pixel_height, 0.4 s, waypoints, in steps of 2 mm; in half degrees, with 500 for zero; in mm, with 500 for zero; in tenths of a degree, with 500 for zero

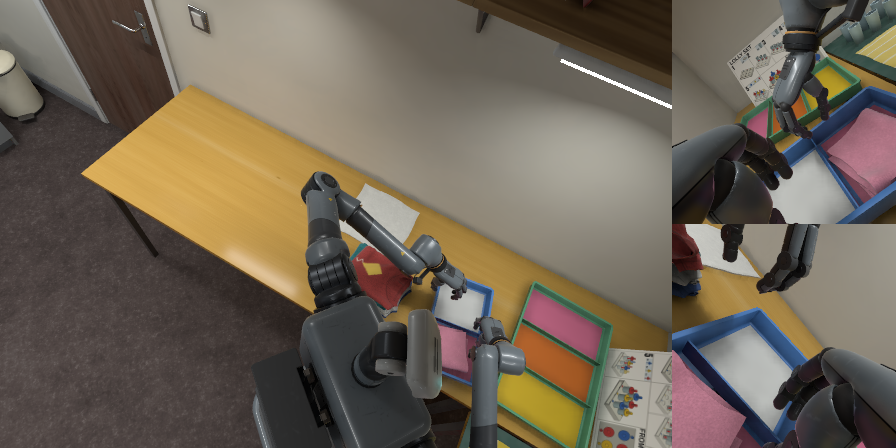R 611 1207 311, 9 99 5, 19 -7 98, 32, tips 17 21 123, 26 70 125, 6 69 124, -15 71 121. L 491 1148 434, 13 99 -5, -93 14 34, 45, tips 17 -16 124, 26 -78 125, 6 -77 125, -15 -78 121. Base. Camera 2115, 10 86 50, 99 -11 0

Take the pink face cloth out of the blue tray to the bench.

R474340447498518498488t500509498i500494499m500497499r500497500 Lt500500500i500500500m500500500r500500500 B500500500
